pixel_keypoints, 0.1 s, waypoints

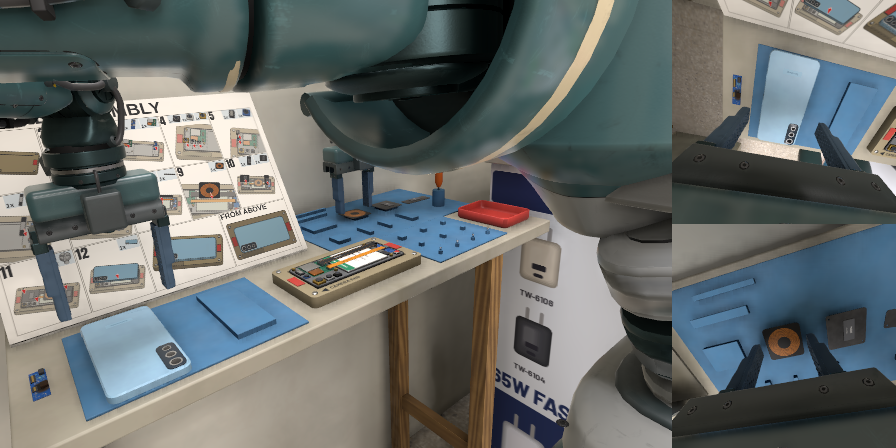R 37 -41 893, 6 95 31, 81 -23 54, 61. L -231 71 460, 6 95 31, 79 -23 56, 92. Base. Camera 271, -6 -95 -31

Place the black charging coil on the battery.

R514384501501477502532465501 L258433501336574500224625502 B499500500
